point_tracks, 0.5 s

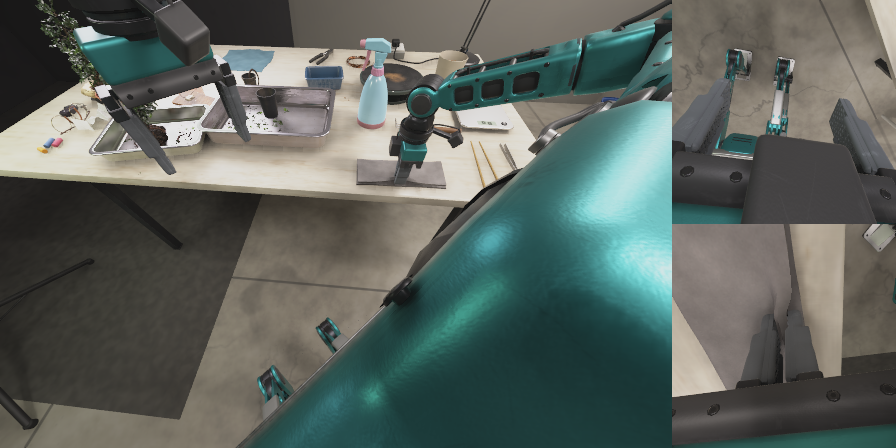R 172 -125 599, 0 56 83, -7 83 -56, 10. L -174 -106 298, 0 56 83, 77 -53 36, 94. Camera 442, 0 -56 -83
0: (412.2, 136.7, 0.499)
1: (398.8, 172.3, 0.607)
2: (399.8, 180.3, 0.590)
10: (139.1, 27.6, 0.199)
11: (243.4, 127.3, 0.319)
12: (159.2, 161.8, 0.278)

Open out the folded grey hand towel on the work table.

0: (412.0, 136.2, 0.502)
1: (398.7, 172.0, 0.609)
2: (399.6, 179.2, 0.594)
10: (139.3, 27.6, 0.199)
11: (243.5, 127.3, 0.319)
12: (159.4, 161.7, 0.278)
